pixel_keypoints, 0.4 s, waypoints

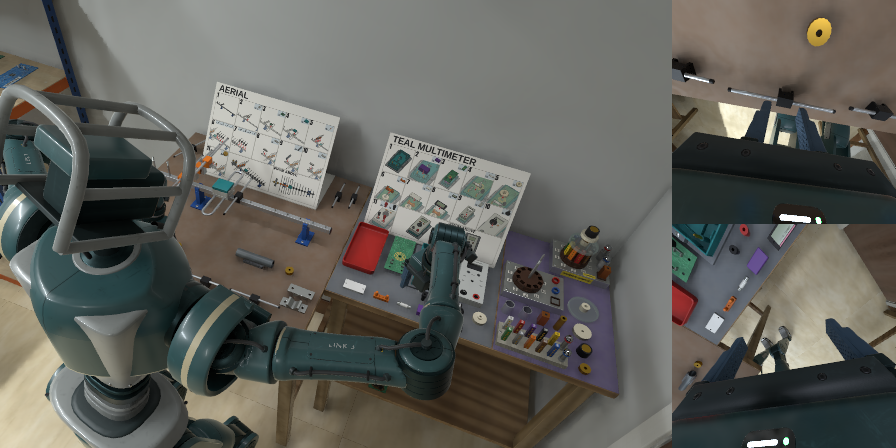R 200 177 1091, -11 70 71, 58 62 -52, 110. L -492 79 1256, -20 84 51, 93 33 -18, 36. Base. Camera 1056, 11 -70 -71

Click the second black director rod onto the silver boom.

R598564500 L317496511326557511308546511
